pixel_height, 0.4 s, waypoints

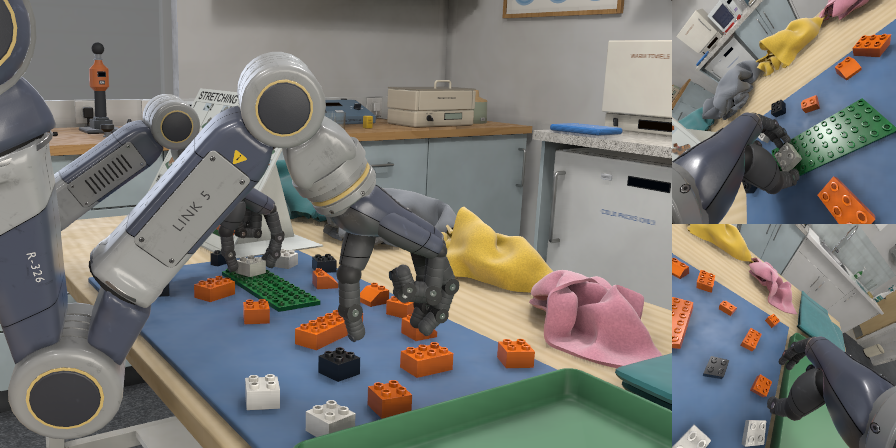R 56 240 670, 0 100 0, 92 0 38, 52, tips 15 13 124, 24 80 125, 6 80 125, -10 40 66, -21 39 60. L -121 297 1089, 0 100 0, -82 0 -57, 42, tips 15 -18 125, 24 -75 126, 7 -75 126, -10 -40 66, -22 -39 60. Base. Camera 338, 0 22 98, 100 -2 0

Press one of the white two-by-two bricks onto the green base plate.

R389321098500500500501t500500500i500500500m500499500r500500500l501500500 L250259041500500500482t500490500i500510500m500509500r500500499l500500499 B500500500
